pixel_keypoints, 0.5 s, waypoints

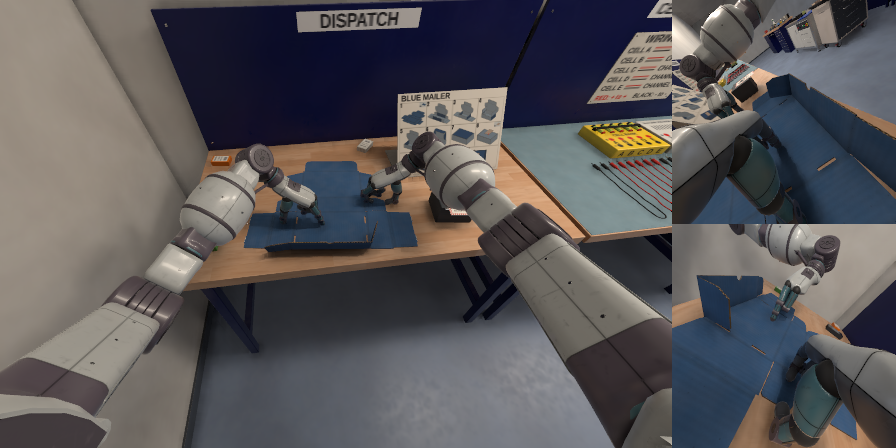R 153 -76 982, -9 65 75, -100 -6 -8, 23, tips 24 27 134, 25 87 135, 8 54 93. L -109 -12 904, 1 65 76, -100 -2 3, 76, tips 21 9 153, 21 -121 155, 9 -54 93. Base. Camera 695, 0 -65 -76

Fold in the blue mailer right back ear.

R549417475542458476533456474t500504497i500499500m501500500 L463462518455500515479501516t499482503i504514503m500500500 B500500500
